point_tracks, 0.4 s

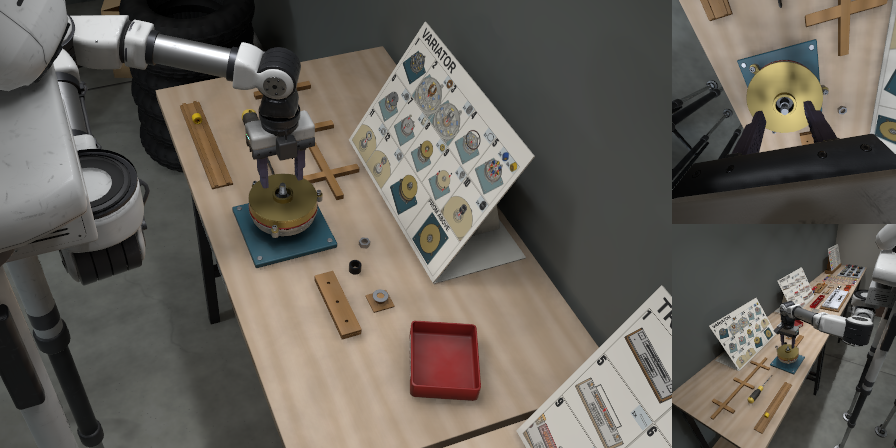R -98 -86 1483, -2 69 72, 94 -24 26, 54. Base. Camera 1982, 3 -70 -72
0: (278.9, 122.9, 1.397)
1: (260.9, 179.6, 1.474)
2: (300.1, 170.5, 1.493)
base: (0.000, 0.000, 0.000)

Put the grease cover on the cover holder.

0: (280.2, 138.3, 1.417)
1: (262.4, 193.6, 1.494)
2: (301.2, 184.4, 1.513)
